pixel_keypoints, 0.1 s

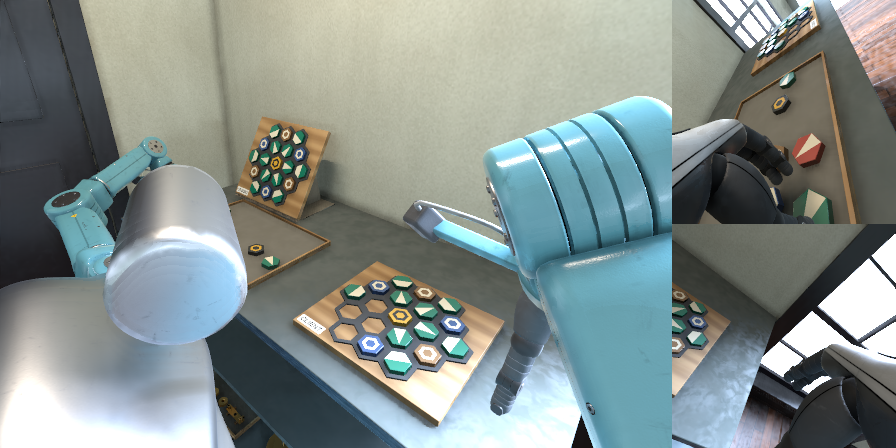R 183 128 317, -3 89 46, 83 -24 51, 96, tips 15 -12 123, 21 106 124, 4 106 125. L -427 -11 1058, -2 89 46, -98 -11 18, 46, tips 15 -16 124, 21 -77 125, 4 -77 125. Base. Camera 550, 3 -89 -46

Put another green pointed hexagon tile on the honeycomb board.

L350439507345493507368497506t500500500i500500500m500499500 B500500500
